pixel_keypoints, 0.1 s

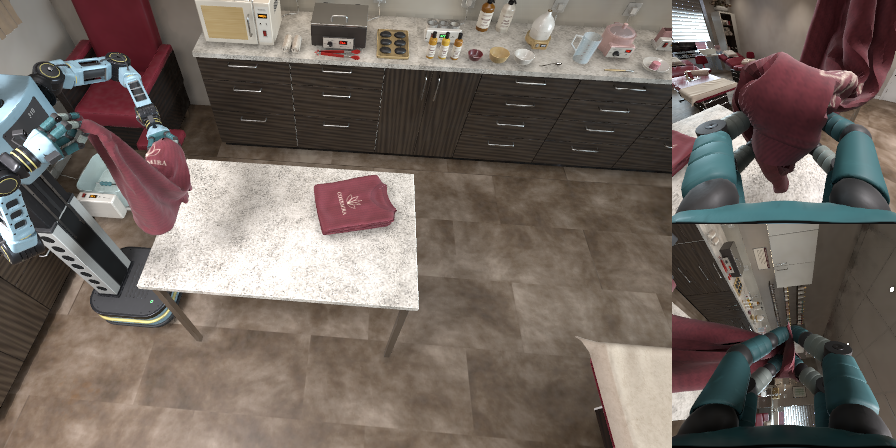R -654 -255 1021, 57 -67 47, 9 -51 -85, 0, tips 18 -1 131, 19 12 133, -19 9 133, -19 -6 133. L -614 -253 1462, 50 79 -36, -86 42 -29, 35, tips 18 27 131, 19 -25 131, -19 -24 131, -19 24 131. Base. Camera 1540, 1 -56 -83

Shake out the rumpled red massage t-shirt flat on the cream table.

R203391500t500522486i500462475m500465475r500536473 L321360500319402499344388506t500520500i500472499m500478500r500522500 B500500500
